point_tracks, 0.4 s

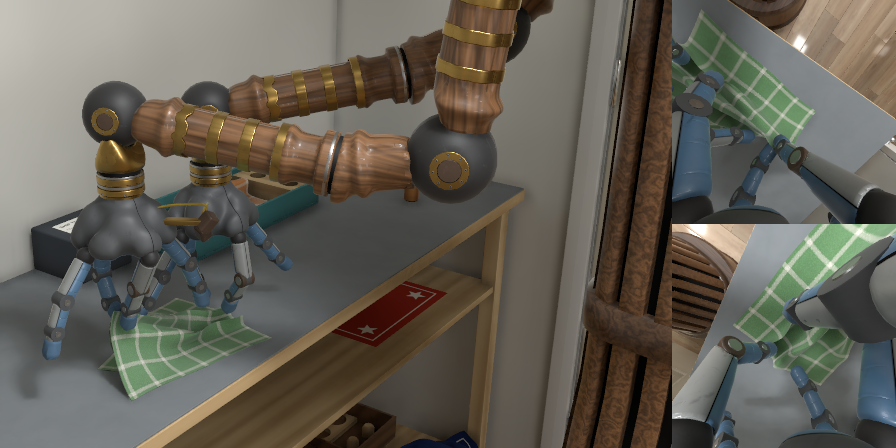R -179 107 1498, 0 94 34, -71 -24 66, 36, tips 0 -28 179, 142 0 162, 0 28 179, -140 0 163. L -273 130 1336, -1 94 34, 68 25 -69, 0, tips 0 -8 175, 115 0 177, 0 -26 175, -115 0 177. Base. Camera 700, 3 -93 -37
0: (211.7, 219.3, 1.457)
1: (226.9, 300.6, 1.479)
2: (203.2, 289.7, 1.516)
3: (0.000, -0.028, 0.179)
4: (0.142, 0.000, 0.162)
5: (0.000, 0.028, 0.179)
6: (-0.140, 0.000, 0.163)
10: (123.7, 236.3, 1.296)
11: (133.7, 323.2, 1.329)
12: (125.5, 318.5, 1.343)
13: (0.000, -0.008, 0.175)
14: (0.115, 0.000, 0.177)
15: (0.000, -0.026, 0.175)
16: (-0.115, 0.000, 0.177)
base: (0.000, 0.000, 0.000)

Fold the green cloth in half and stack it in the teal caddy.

0: (212.0, 233.4, 1.465)
1: (227.1, 314.1, 1.488)
2: (203.5, 302.9, 1.525)
4: (0.144, 0.000, 0.159)
6: (-0.146, 0.000, 0.158)
10: (123.5, 236.5, 1.296)
11: (133.4, 323.4, 1.330)
12: (125.3, 318.6, 1.343)
13: (0.000, -0.032, 0.157)
14: (0.114, 0.000, 0.178)
15: (0.000, 0.007, 0.153)
